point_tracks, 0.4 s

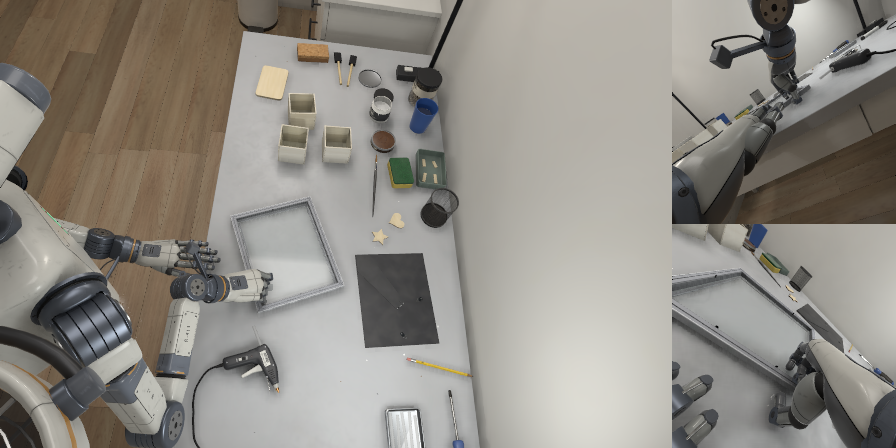R -215 168 1081, 3 39 92, 94 -32 11, 22, tips 17 21 107, 17 73 108, 6 44 74, -10 40 66, -21 39 60. L -396 133 1102, 36 49 79, -93 21 29, 29, tips 55 -104 74, 27 -143 97, 5 -154 102, -17 -145 97, -40 -123 85. Camera 1821, 14 -45 -88
0: (241.7, 274.7, 0.971)
1: (244.6, 290.3, 1.079)
2: (260.2, 284.9, 1.083)
3: (0.017, 0.021, 0.107)
4: (0.017, 0.073, 0.108)
5: (0.006, 0.044, 0.074)
6: (-0.010, 0.040, 0.066)
7: (-0.021, 0.039, 0.060)
10: (154.2, 253.4, 1.007)
11: (178.3, 274.6, 1.109)
12: (193.7, 271.3, 1.095)
13: (0.055, -0.104, 0.074)
14: (0.027, -0.143, 0.097)
15: (0.005, -0.154, 0.102)
16: (-0.017, -0.145, 0.097)
17: (-0.040, -0.123, 0.085)

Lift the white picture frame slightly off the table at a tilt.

0: (241.8, 274.8, 0.971)
1: (246.5, 289.7, 1.079)
2: (258.5, 285.5, 1.083)
3: (0.018, 0.026, 0.107)
4: (0.018, 0.063, 0.108)
5: (0.006, 0.044, 0.075)
10: (154.2, 253.3, 1.007)
11: (178.2, 274.6, 1.110)
12: (193.8, 271.2, 1.095)
14: (0.027, -0.143, 0.096)
15: (0.005, -0.153, 0.102)
16: (-0.017, -0.144, 0.098)
